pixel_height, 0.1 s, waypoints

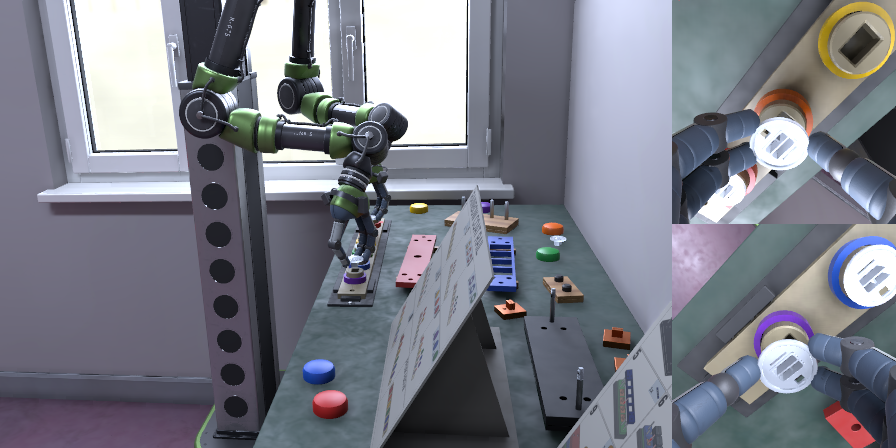R 13 486 1349, 3 100 0, 72 -2 70, 29, tips 0 -23 145, 12 23 146, -12 23 146. L 56 487 1644, 2 100 4, -89 4 -45, 28, tips 0 23 145, 12 -23 146, -12 -23 147. Base. Camera 557, -1 29 96, 100 5 0

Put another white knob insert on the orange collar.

R353260060500499500485t500509497i500493498m500492498 L367218061500500500485t500496499i500504499m500505498 B500499500
